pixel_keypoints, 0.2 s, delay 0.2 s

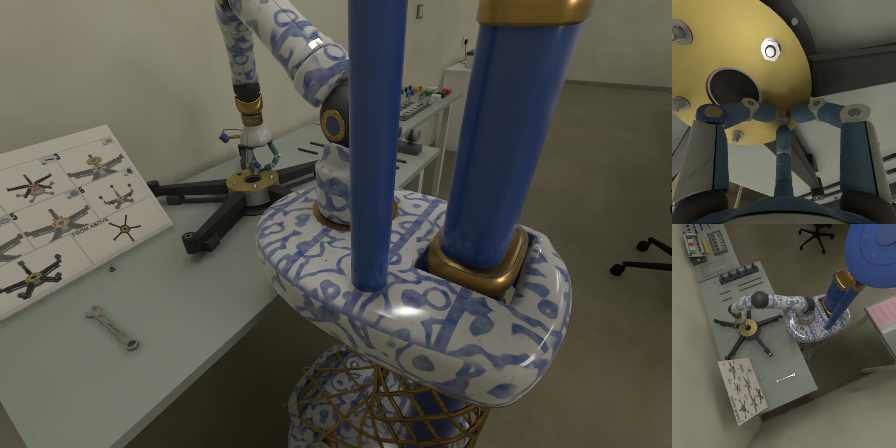R -235 -169 1051, 4 82 57, 34 -54 77, 20, tips 0 -18 133, 15 9 133, -16 8 132. Base. Camera 1296, -3 -83 -56

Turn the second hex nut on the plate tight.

R418363500423424495427414504t500499500i500500500m500500500 B500500500
